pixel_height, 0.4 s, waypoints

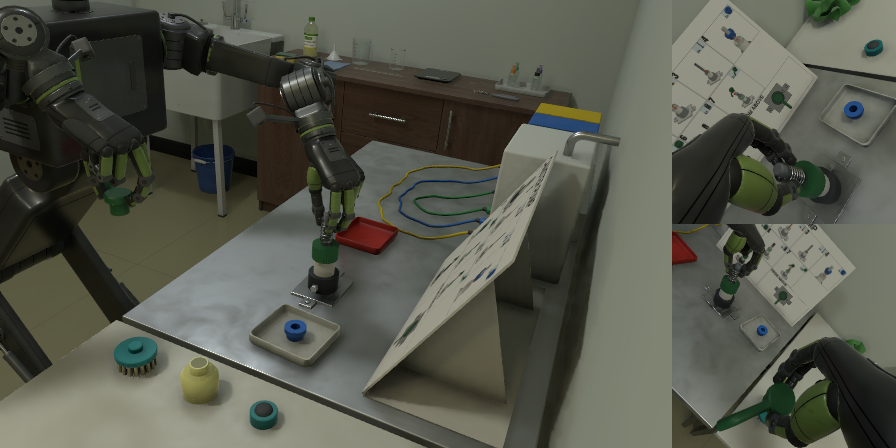R -276 339 716, -1 100 1, 98 1 -20, 30, tips 14 23 124, 24 67 125, 6 69 125, -10 43 56, -22 42 51. L 14 430 843, 0 100 0, -62 0 79, 14, tips 16 -31 124, 23 -60 125, 6 -61 125, -10 -41 57, -21 -40 52. Base. Camera 563, 3 46 89, 100 -7 0

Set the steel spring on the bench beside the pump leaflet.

R118191224500500500485t503518496i498491498m500492497r500500500l500500500 L327205163500500500486t501491497i499504499m500505498r499499499l500499499 B500500500
